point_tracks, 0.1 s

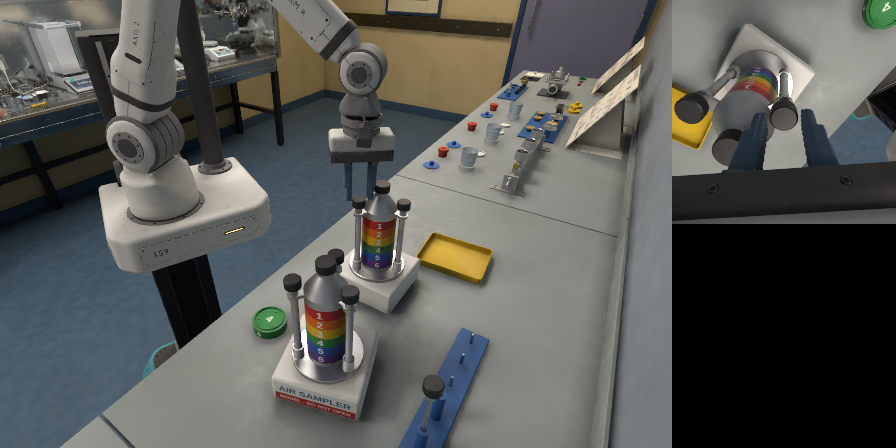R 45 -60 733, 0 83 56, -100 5 -6, 30. Base. Camera 613, 0 -83 -56
0: (360.3, 131.2, 0.666)
1: (371.2, 191.2, 0.735)
2: (345.3, 192.3, 0.732)
base: (0.000, 0.000, 0.000)

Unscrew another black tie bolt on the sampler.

0: (360.4, 130.8, 0.666)
1: (370.4, 194.3, 0.723)
2: (346.6, 188.5, 0.742)
